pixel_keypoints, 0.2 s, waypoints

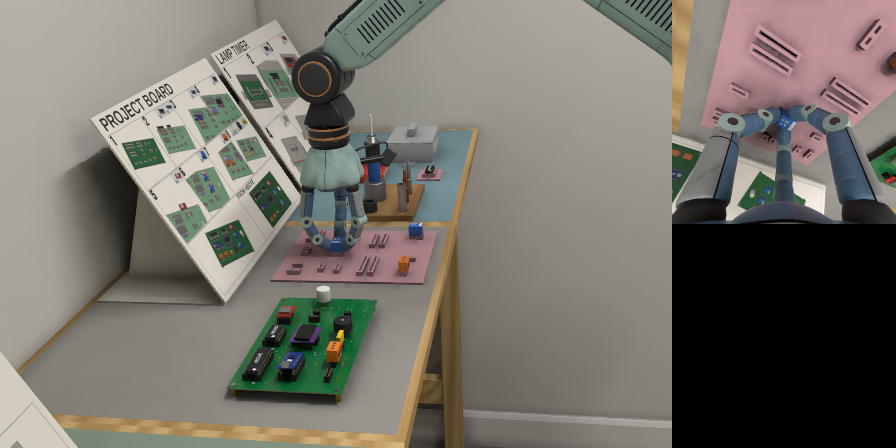R 2 23 1281, 8 93 36, -21 37 -91, 14, tips 0 -13 146, 14 7 146, -14 8 146. Camera 1354, -8 -93 -36

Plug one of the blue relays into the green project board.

R493405499501515494498523503t500510495i485492492m514493492
